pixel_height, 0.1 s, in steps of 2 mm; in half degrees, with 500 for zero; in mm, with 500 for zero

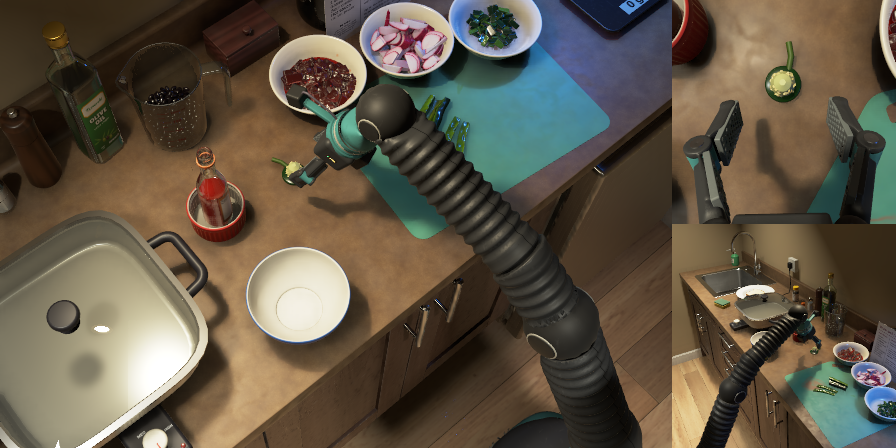R -33 1199 737, -44 87 23, 46 0 89, 69. Camera 2181, 0 89 46, 100 0 0

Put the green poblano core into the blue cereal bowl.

R302163481500500500500
